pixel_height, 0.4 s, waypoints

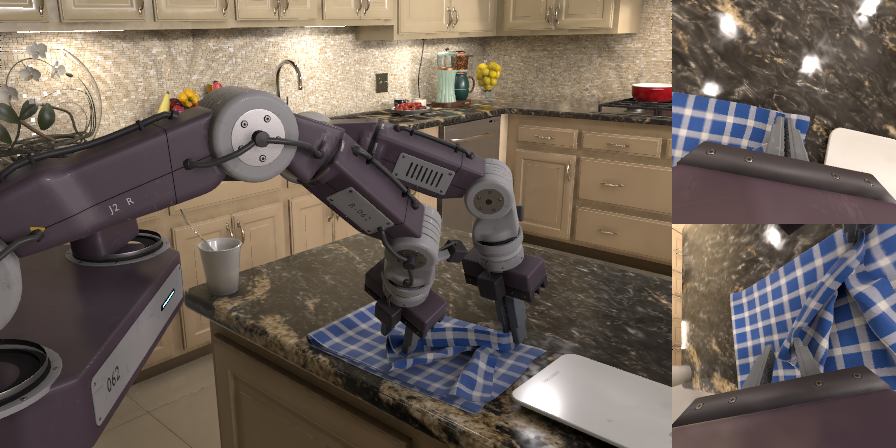R 85 448 894, -1 80 60, 69 44 -58, 33. L 266 451 903, 25 94 24, 69 0 -72, 4. Camera 480, -1 28 96, 100 3 0

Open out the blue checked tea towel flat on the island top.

R390316060502500500518 L514331029500500500496
